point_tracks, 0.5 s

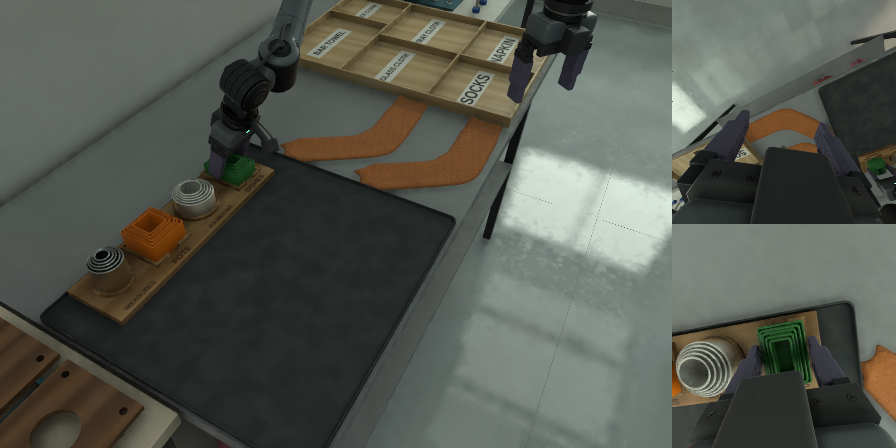R -222 -129 1106, -30 54 78, 49 -62 62, 66. L 342 -229 899, 0 71 71, -92 27 -28, 94. Base. Camera 744, 0 -71 -71
0: (236.0, 119.2, 1.013)
1: (213.4, 171.7, 1.080)
2: (239.2, 148.7, 1.133)
10: (562.6, 14.9, 0.814)
11: (512.4, 92.6, 0.883)
12: (568.3, 78.8, 0.915)
base: (0.000, 0.000, 0.000)

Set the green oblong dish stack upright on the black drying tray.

0: (235.5, 111.1, 1.002)
1: (211.6, 165.6, 1.067)
2: (239.8, 141.0, 1.124)
